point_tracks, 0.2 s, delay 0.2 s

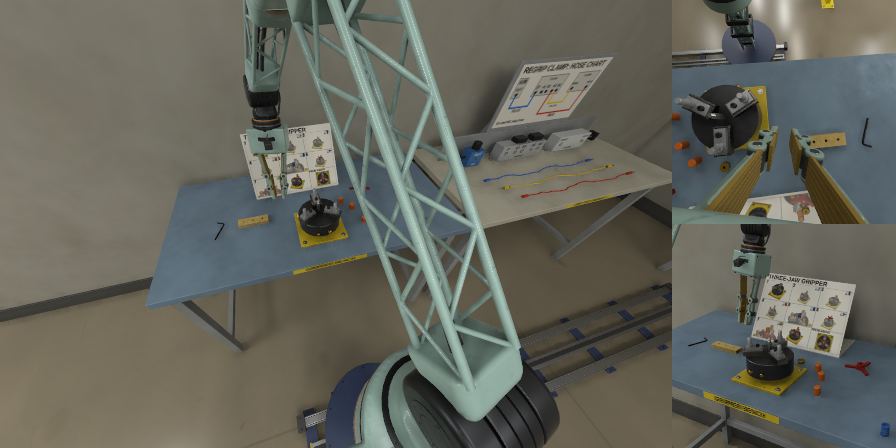R -222 -125 868, 0 80 60, -100 3 -3, 24. Camera 745, 0 -67 -74
0: (272.4, 160.8, 0.796)
1: (283.3, 190.6, 0.869)
2: (271.9, 190.8, 0.868)

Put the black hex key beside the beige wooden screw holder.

0: (247.0, 171.0, 0.838)
1: (257.0, 201.2, 0.893)
2: (246.0, 200.8, 0.892)
